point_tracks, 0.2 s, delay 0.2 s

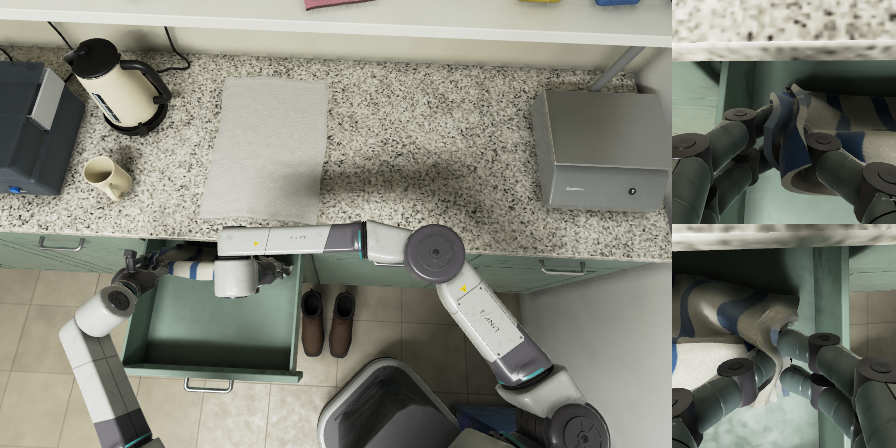R -171 116 942, 10 5 99, 99 2 -10, 0, tips 0 -13 145, 12 4 146, -12 4 145. L -471 99 948, -7 -31 95, 99 8 10, 0, tips 0 9 146, 12 -7 148, -12 -5 147. Camera 1854, 1 -30 -95
0: (253.5, 272.0, 0.823)
1: (264.6, 268.0, 0.943)
2: (272.3, 268.2, 0.941)
3: (0.000, -0.013, 0.145)
4: (0.012, 0.004, 0.146)
5: (-0.012, 0.004, 0.145)
10: (131.9, 282.7, 0.835)
11: (156.9, 261.4, 0.949)
12: (148.8, 260.9, 0.947)
13: (0.000, 0.009, 0.146)
14: (0.012, -0.007, 0.148)
15: (-0.012, -0.005, 0.147)

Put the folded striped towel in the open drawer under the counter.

0: (256.2, 297.9, 0.863)
1: (266.8, 293.5, 0.983)
2: (274.3, 293.8, 0.981)
3: (0.000, 0.010, 0.133)
4: (0.012, -0.013, 0.137)
5: (-0.012, -0.010, 0.138)
10: (138.4, 305.8, 0.868)
11: (161.6, 288.2, 0.986)
12: (153.8, 287.8, 0.984)
13: (0.000, -0.017, 0.132)
14: (0.012, 0.014, 0.137)
15: (-0.012, 0.014, 0.137)
